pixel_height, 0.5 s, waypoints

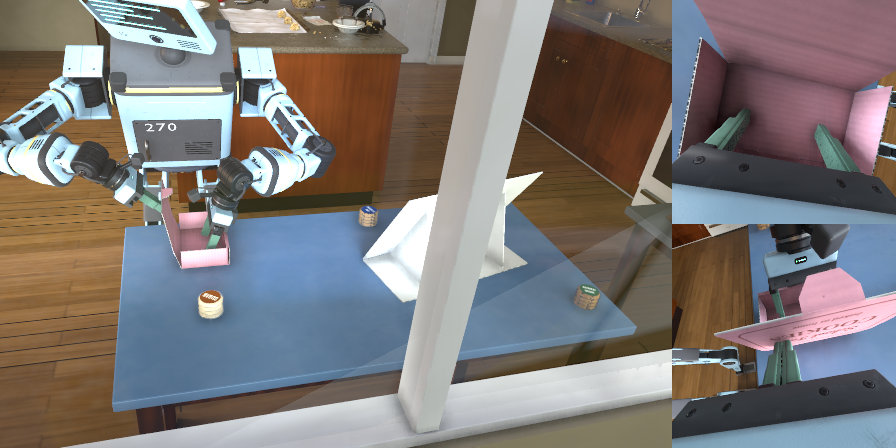R -393 781 1271, 71 68 19, 25 0 -97, 0. L -275 865 1251, -36 93 -9, -25 0 97, 90. Base. Camera 882, 4 53 85, 100 -8 0

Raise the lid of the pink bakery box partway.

R164210091501500499505 L206242012 B500500500
